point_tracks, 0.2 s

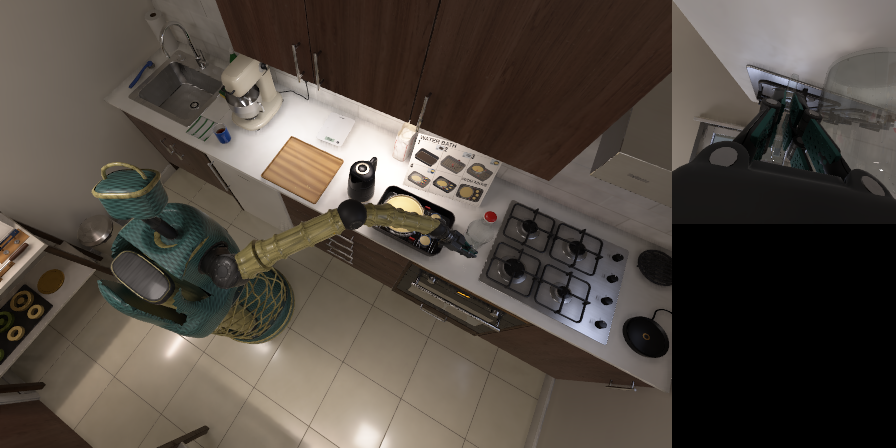R 642 140 1509, 80 54 28, 45 -83 33, 9. Base. Camera 1544, -3 -40 -92
0: (452.2, 239.2, 1.476)
1: (468.7, 255.0, 1.504)
2: (470.6, 249.8, 1.514)
base: (0.000, 0.000, 0.000)

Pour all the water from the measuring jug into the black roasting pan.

0: (452.0, 239.3, 1.479)
1: (468.7, 254.3, 1.509)
2: (470.0, 250.7, 1.515)
